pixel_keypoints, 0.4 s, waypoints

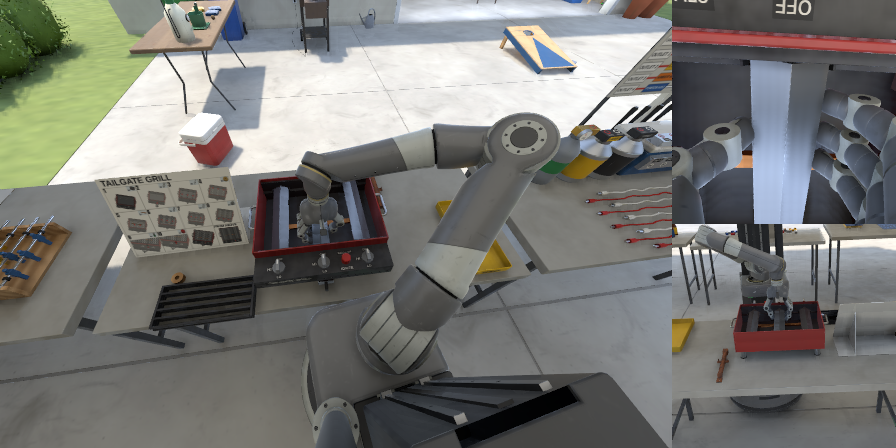R -54 24 782, -2 55 83, -99 10 -9, 49, tips 0 -36 175, 30 37 178, 0 36 178, -30 36 178. Base. Head -15 55. Camera 776, 0 -57 -82

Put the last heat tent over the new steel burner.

R482478502494507502473510501t500498500i500502500m500502500r500502500 B500500500 E499500
